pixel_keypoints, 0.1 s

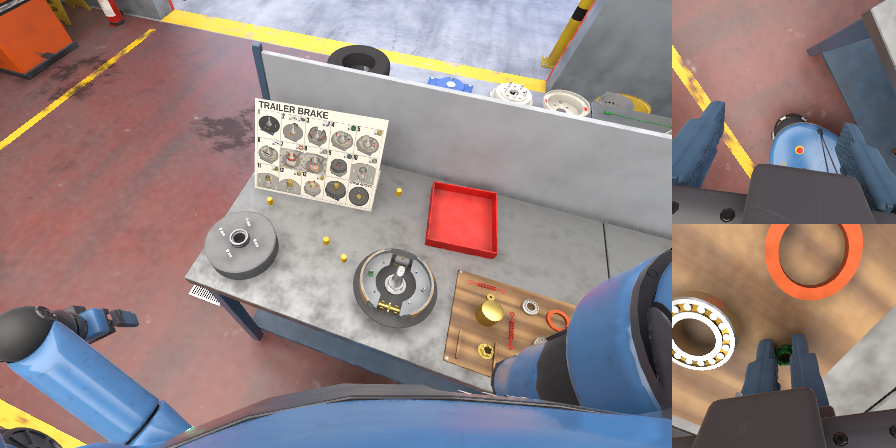R 607 323 819, 0 54 84, 90 -36 23, 15. L -478 227 664, -14 32 94, 87 -42 27, 94. Base. Camera 879, 0 -54 -84

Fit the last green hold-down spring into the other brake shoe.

R767667489730686492736680488 B500500500
